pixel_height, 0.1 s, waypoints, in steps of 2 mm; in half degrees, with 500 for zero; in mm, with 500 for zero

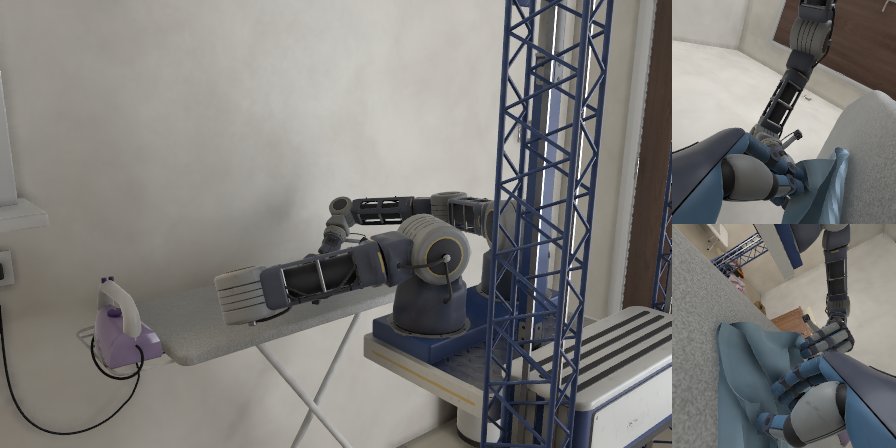R -34 597 1699, -28 93 -22, -11 -26 -96, 20, tips 13 23 105, 18 55 105, 4 55 105, -11 56 103. L -36 564 1607, 28 67 68, -41 73 -55, 0, tips 11 -35 105, 19 -41 105, 4 -39 106, -10 -38 103. Camera 1498, 0 25 97, 100 0 0

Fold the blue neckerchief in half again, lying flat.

R324278449493500501499t500500500i500500499m500500500r500500500 L322276467500501500500t503484495i498508497m500505498r500500500
